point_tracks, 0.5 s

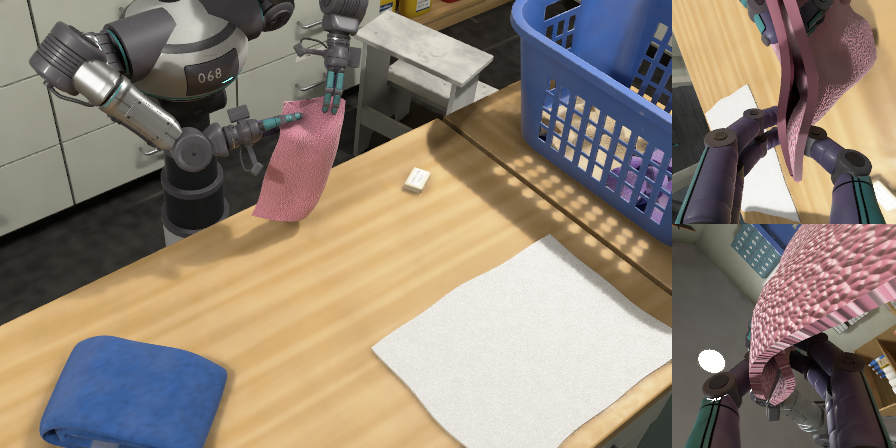R -67 -169 1352, 93 -31 21, -22 3 98, 3, tips 0 -8 98, 8 7 98, -8 5 98. L -10 -188 1360, -13 98 12, -12 -14 98, 2, tips 0 9 97, 8 -5 97, -8 -3 97. Camera 1076, 5 -70 -71
0: (221.3, 138.7, 1.326)
1: (294.3, 115.9, 1.341)
2: (291.9, 118.1, 1.363)
3: (0.000, -0.008, 0.098)
4: (0.008, 0.007, 0.098)
5: (-0.008, 0.005, 0.098)
10: (338.6, 30.4, 1.345)
11: (328.0, 106.0, 1.370)
12: (329.5, 106.0, 1.349)
13: (0.000, 0.009, 0.097)
14: (0.008, -0.005, 0.097)
15: (-0.008, -0.003, 0.097)

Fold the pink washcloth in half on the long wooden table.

0: (221.3, 138.6, 1.326)
1: (294.2, 116.0, 1.342)
2: (292.1, 117.8, 1.361)
3: (0.000, 0.016, 0.083)
4: (0.008, -0.012, 0.088)
5: (-0.008, -0.014, 0.088)
10: (338.5, 30.6, 1.345)
11: (328.0, 106.1, 1.370)
12: (329.4, 106.2, 1.350)
13: (0.000, -0.013, 0.084)
14: (0.008, 0.012, 0.088)
15: (-0.008, 0.013, 0.088)
